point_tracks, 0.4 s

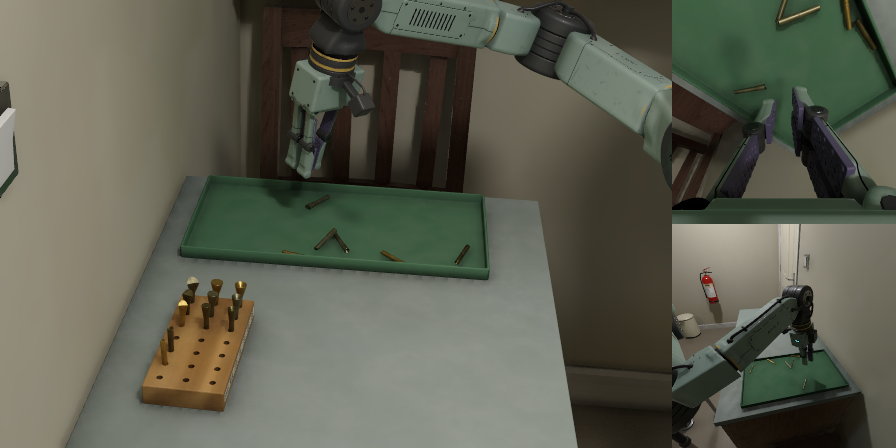R -40 -93 1581, -23 81 54, -74 22 -64, 16. Base. Camera 790, 4 -87 -49
0: (325.6, 82.3, 1.517)
1: (316.3, 154.8, 1.593)
2: (297.1, 159.4, 1.570)
base: (0.000, 0.000, 0.000)

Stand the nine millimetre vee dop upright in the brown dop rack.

0: (321.9, 79.0, 1.532)
1: (321.0, 154.2, 1.602)
2: (298.1, 156.2, 1.587)
